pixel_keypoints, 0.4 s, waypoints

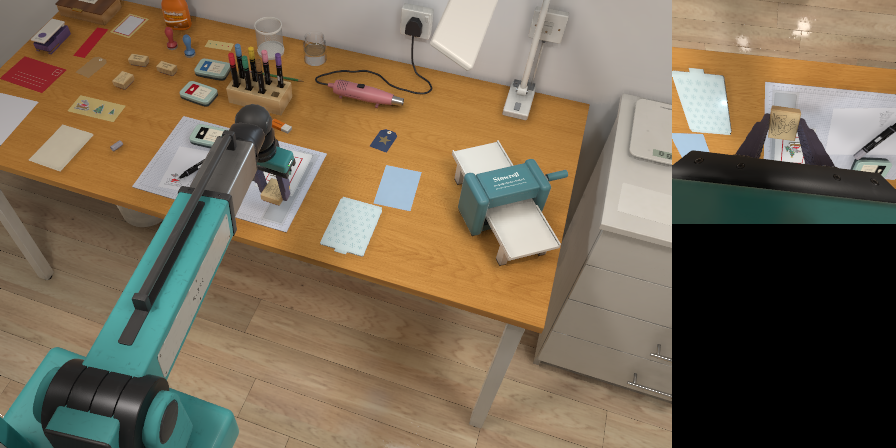R -148 -80 1593, 8 48 87, -92 -31 25, 50. Camera 2036, -2 -61 -80

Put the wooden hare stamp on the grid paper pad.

R417423531436467530414459527
